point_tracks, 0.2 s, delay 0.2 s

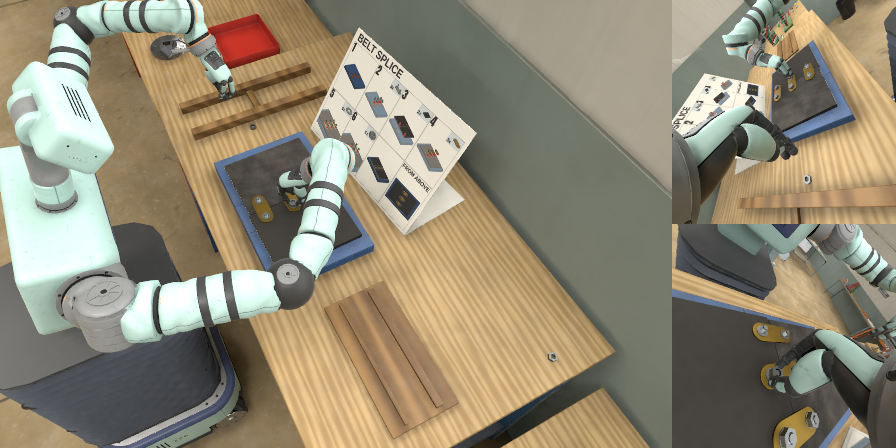R -101 -54 1206, 0 56 83, -93 -30 20, 4, tips 12 27 104, 14 52 106, 5 37 59. L -279 -315 1271, -2 55 83, -78 -53 34, 0, tips 11 -49 99, 17 -33 102, 4 -37 102. Base. Camera 1887, 0 -55 -83
0: (288.4, 167.0, 1.107)
1: (296.8, 201.7, 1.204)
2: (287.3, 198.7, 1.208)
3: (0.012, 0.027, 0.104)
4: (0.014, 0.052, 0.106)
5: (0.005, 0.037, 0.059)
10: (213.9, 56.2, 1.171)
11: (219.8, 94.3, 1.274)
12: (225.5, 97.9, 1.267)
13: (0.011, -0.049, 0.099)
14: (0.017, -0.033, 0.102)
15: (0.004, -0.037, 0.102)
base: (0.000, 0.000, 0.000)

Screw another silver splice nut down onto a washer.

0: (288.6, 167.6, 1.106)
1: (294.2, 203.6, 1.201)
2: (290.5, 197.5, 1.211)
3: (0.014, 0.038, 0.101)
4: (0.016, 0.039, 0.101)
5: (0.005, 0.037, 0.056)
10: (213.9, 56.3, 1.170)
11: (219.8, 94.4, 1.273)
12: (225.5, 98.0, 1.266)
13: (0.014, -0.049, 0.098)
14: (0.016, -0.031, 0.101)
